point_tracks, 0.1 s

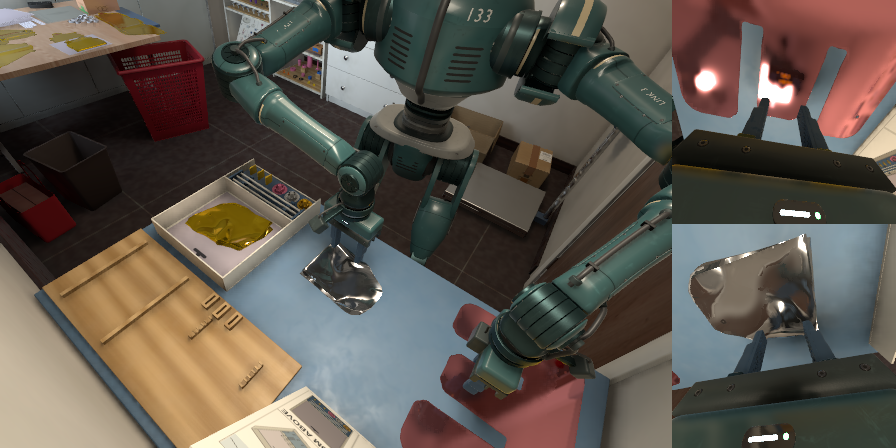R 24 54 698, -8 67 74, -78 -51 37, 52. L 234 248 539, -7 67 74, -58 57 -58, 40. Base. Camera 1371, 8 -67 -74
0: (353.0, 209.2, 0.609)
1: (359.7, 257.3, 0.685)
2: (333.2, 239.3, 0.712)
10: (510.2, 343.8, 0.450)
11: (469.8, 388.1, 0.521)
12: (481.8, 357.6, 0.556)
base: (0.000, 0.000, 0.000)

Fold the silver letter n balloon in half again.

0: (352.9, 210.9, 0.575)
1: (366.1, 266.0, 0.645)
2: (326.6, 237.9, 0.684)
10: (510.4, 344.0, 0.450)
11: (469.9, 388.3, 0.521)
12: (482.0, 357.7, 0.556)
